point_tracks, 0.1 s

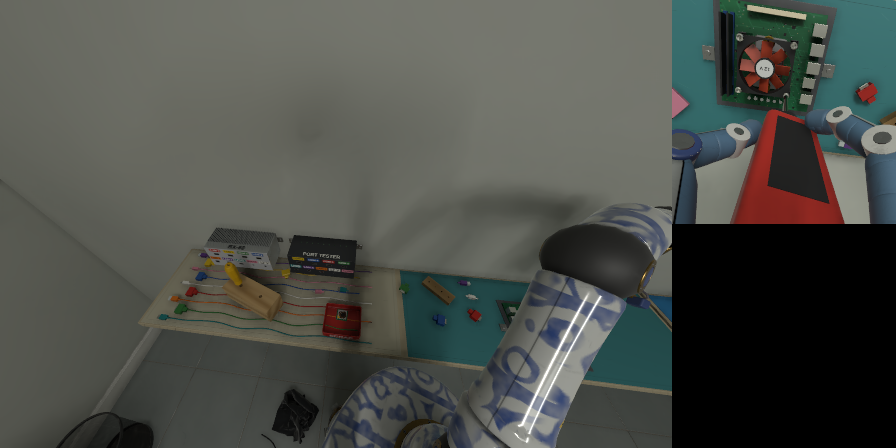R 623 178 606, 1 70 72, -88 -33 34, 40, tips 0 -27 144, 30 10 145, -21 16 144. Base. Head 25 45. Camera 755, 0 -71 -71
0: (602.5, 263.8, 0.520)
1: (579.1, 293.8, 0.596)
2: (551.6, 284.1, 0.616)
3: (0.000, -0.027, 0.144)
4: (0.030, 0.010, 0.145)
5: (-0.021, 0.016, 0.144)
base: (0.000, 0.000, 0.000)
head: (0.438, 0.787)

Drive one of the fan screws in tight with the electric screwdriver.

0: (600.7, 264.7, 0.524)
1: (574.2, 294.0, 0.601)
2: (553.5, 286.4, 0.617)
3: (0.000, -0.001, 0.131)
4: (-0.012, -0.003, 0.120)
5: (0.008, -0.007, 0.123)
